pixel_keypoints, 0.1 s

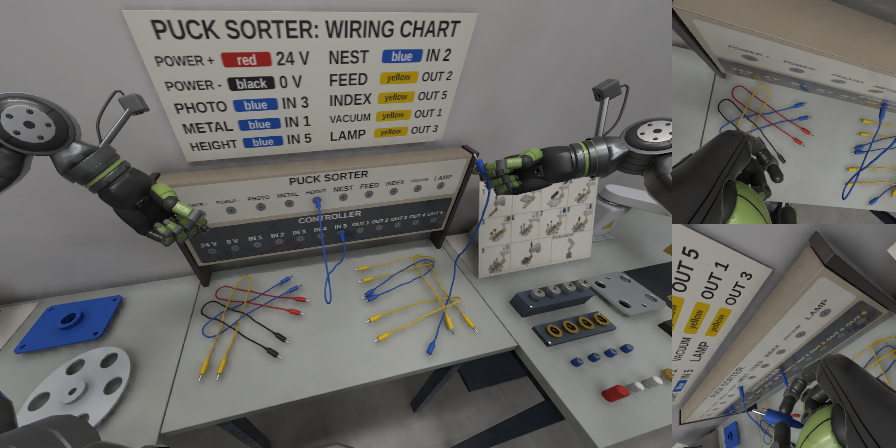R 269 -101 448, -98 16 -8, -8 0 100, 1, tips 18 35 106, 20 56 109, 7 45 62, -10 43 56, -22 42 51. L -217 10 403, 84 53 13, 34 -33 -88, 13, tips 17 -27 107, 17 -67 108, 6 -43 74, -10 -40 66, -22 -39 60. Base. Head 13 40. Camera 599, 0 -76 -64

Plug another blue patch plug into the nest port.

R716380416655374423648379414t502509496i501491495m500499501r500500500l501499500 L306450499371503505374510494t500500500i499500500m500500500r500500499l500500500 B500500500
